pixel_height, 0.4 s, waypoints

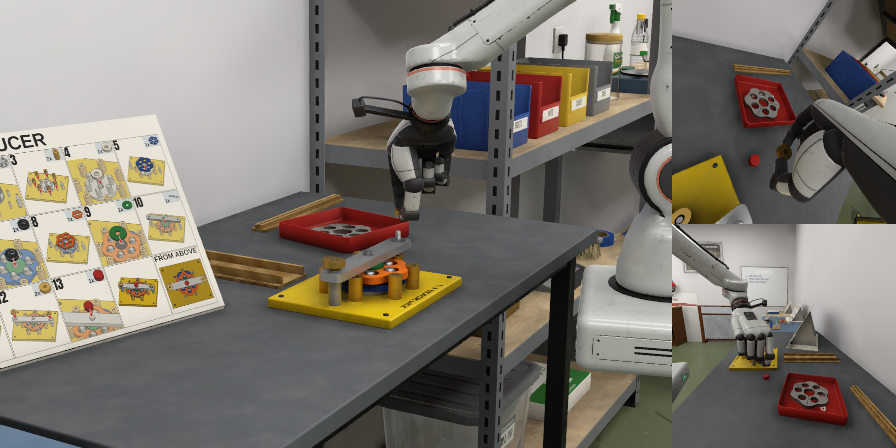R 115 429 1789, -1 100 1, -8 -1 100, 12, tips 25 43 155, 25 88 156, 9 64 89, -14 60 80, -31 59 73. Base. Camera 501, 0 24 97, 100 0 0

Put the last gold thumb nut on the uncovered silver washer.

R400213100498476499488t501506498i501493497m500500500r499500500l501499501 B500500500
